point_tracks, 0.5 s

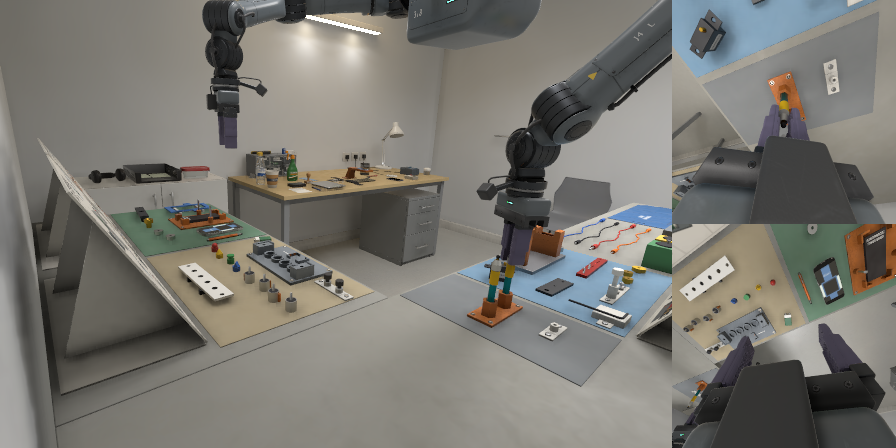R -279 -212 955, -4 96 28, -40 -27 87, 94. L 345 63 724, -4 96 27, 15 28 -95, 16. Base. Camera 360, 4 -96 -28
0: (225.0, 91.7, 0.922)
1: (230.3, 142.7, 0.906)
2: (223.7, 139.3, 1.005)
10: (522.6, 195.2, 0.691)
11: (517.3, 258.8, 0.707)
12: (506.2, 252.2, 0.741)
base: (0.000, 0.000, 0.000)

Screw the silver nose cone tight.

0: (225.0, 91.7, 0.922)
1: (230.4, 142.7, 0.906)
2: (223.8, 139.3, 1.005)
10: (523.1, 195.3, 0.690)
11: (509.2, 256.4, 0.718)
12: (514.7, 254.5, 0.730)
